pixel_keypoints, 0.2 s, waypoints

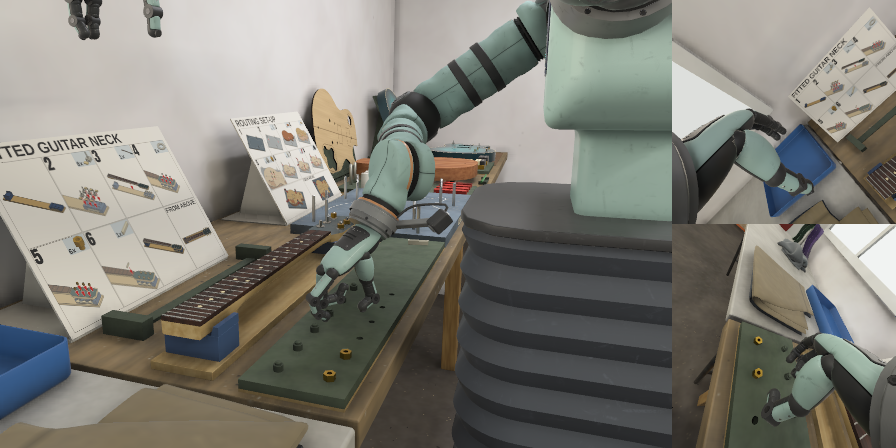R 10 117 708, 0 97 24, -83 13 -55, 28, tips 13 11 91, 13 67 92, 6 36 63. L -227 -208 597, 0 97 24, 94 8 -32, 70, tips 12 2 105, 18 -80 105, 3 -81 105. Base. Camera 329, 0 -97 -24

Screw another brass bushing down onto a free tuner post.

R509509482521643482494657480t500501500i500499500m500500500 L275088501t500500500i500500500m500500500 B500500500
